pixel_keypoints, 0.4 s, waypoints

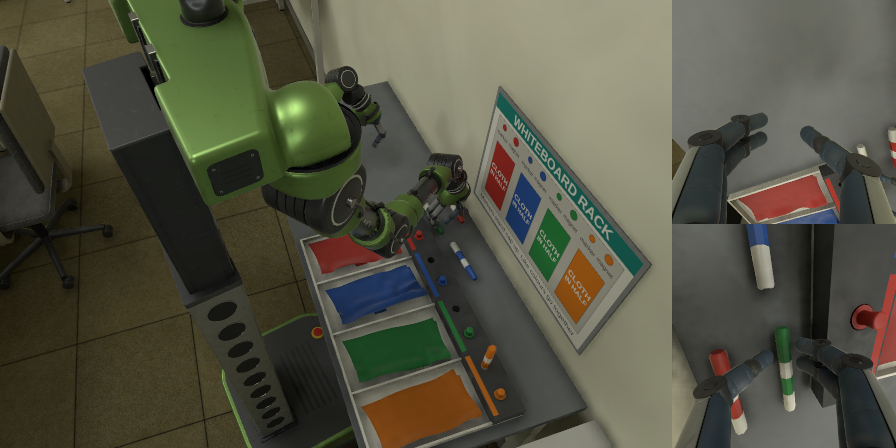R 318 -10 1508, -16 67 73, -94 13 -33, 23, tips 0 -21 145, 12 20 146, -12 20 146. L 97 -259 1586, 6 62 78, 97 14 -18, 35, tips 0 27 146, 12 -26 147, -12 -25 146. Base. Camera 1227, -6 -62 -78

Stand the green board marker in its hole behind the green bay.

R615458510607498508597501510t500500500i500499500m500499500 L529332500537378501522375500t500500500i500500500m500500500 B500500500
